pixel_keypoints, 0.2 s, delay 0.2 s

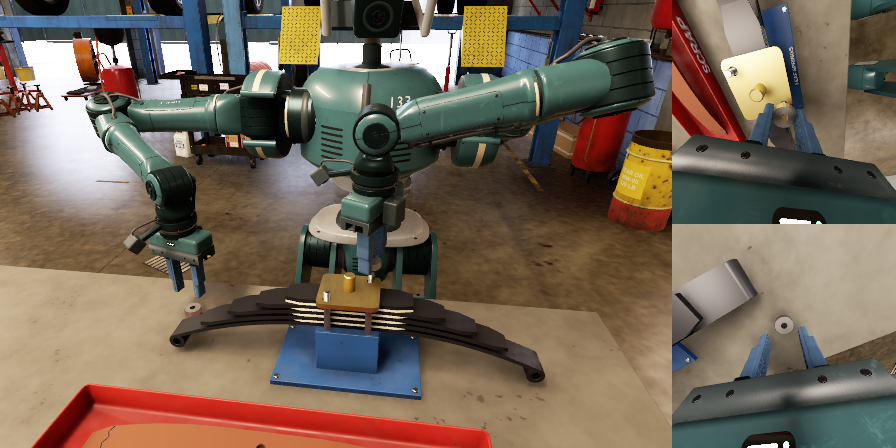R -282 121 823, 0 90 44, -92 -17 34, 40. L 56 58 677, 1 89 45, 55 -37 74, 30. Base. Camera 540, 0 -89 -45

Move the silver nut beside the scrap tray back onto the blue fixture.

R343510500366597500341587500 L538451501541548495528563508 B500500500
